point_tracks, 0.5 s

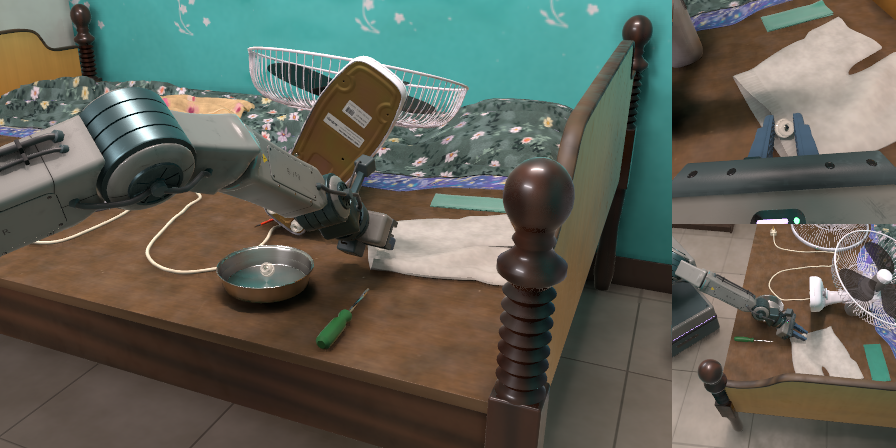R 75 28 1200, 43 26 86, 85 19 -49, 22. Camera 1007, -2 -92 -39
0: (350.0, 220.7, 1.097)
1: (368.9, 237.1, 1.210)
2: (390.9, 242.2, 1.190)

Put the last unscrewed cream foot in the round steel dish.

0: (299.5, 198.1, 1.035)
1: (325.9, 224.4, 1.144)
2: (345.2, 229.4, 1.125)
